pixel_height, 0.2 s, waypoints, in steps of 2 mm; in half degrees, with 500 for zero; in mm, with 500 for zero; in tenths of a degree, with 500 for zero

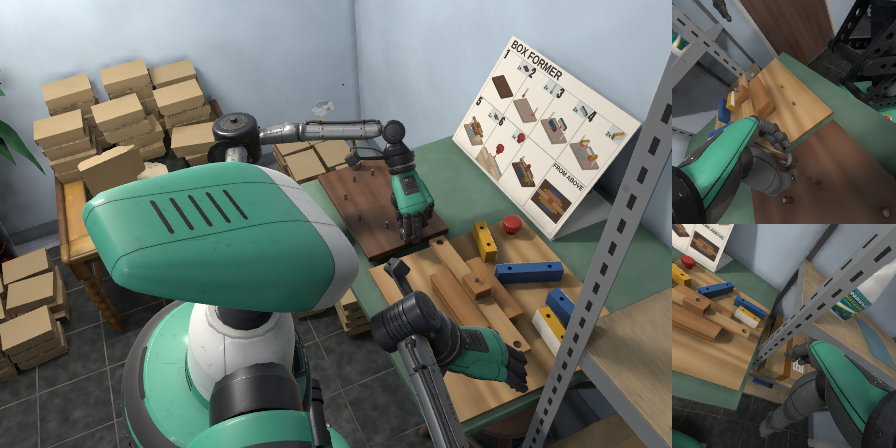R 137 737 409, 0 100 0, 98 0 20, 96, tips 15 -12 123, 21 106 124, 4 106 125, -13 107 122, -28 104 102. L 85 900 860, -1 100 0, -33 0 95, 32, tips 15 -23 124, 24 -70 126, 7 -70 125, -10 -40 66, -22 -39 59. Base. Camera 1743, -6 71 70, 100 8 0

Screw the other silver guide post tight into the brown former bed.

R470375503500500500500i500500500r500500500 L405230422500438500501t500500500i500500500r500500500l500500500 B500500500
